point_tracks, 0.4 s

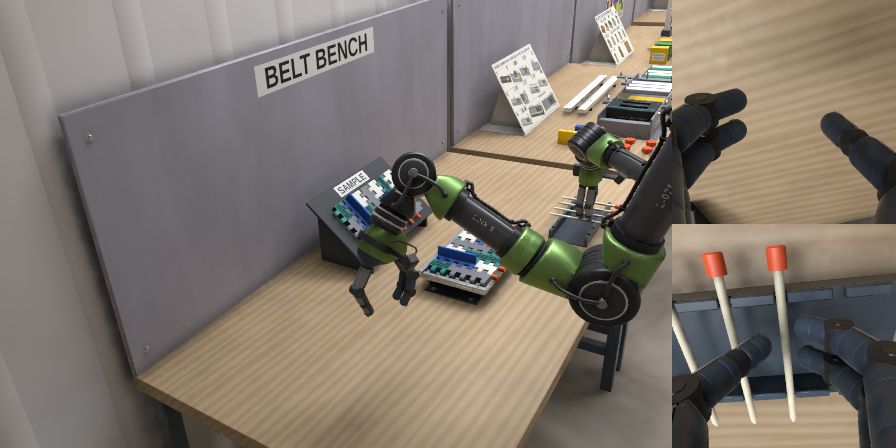R 679 -32 1659, 8 89 45, -57 41 -71, 16, tips 0 -17 145, 12 16 146, -12 16 146. L 87 138 1094, 8 89 45, -86 29 -41, 50, tips 0 34 146, 12 -33 147, -12 -33 147. Base. Camera 1641, -8 -89 -45
0: (590.9, 169.9, 1.605)
1: (588.1, 208.5, 1.672)
2: (584.3, 213.7, 1.647)
3: (0.000, -0.017, 0.145)
4: (0.012, 0.016, 0.146)
5: (-0.012, 0.016, 0.146)
10: (380.9, 241.5, 1.040)
11: (367.3, 307.1, 1.080)
12: (400.0, 293.8, 1.109)
13: (0.000, 0.034, 0.146)
14: (0.012, -0.033, 0.147)
15: (-0.012, -0.033, 0.147)
base: (0.000, 0.000, 0.000)

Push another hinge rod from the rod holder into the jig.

0: (590.0, 176.0, 1.613)
1: (586.8, 214.9, 1.676)
2: (583.9, 218.8, 1.657)
3: (0.000, -0.013, 0.145)
4: (0.012, 0.012, 0.146)
5: (-0.012, 0.012, 0.146)
10: (380.8, 241.5, 1.040)
11: (367.3, 307.1, 1.080)
12: (400.0, 293.8, 1.108)
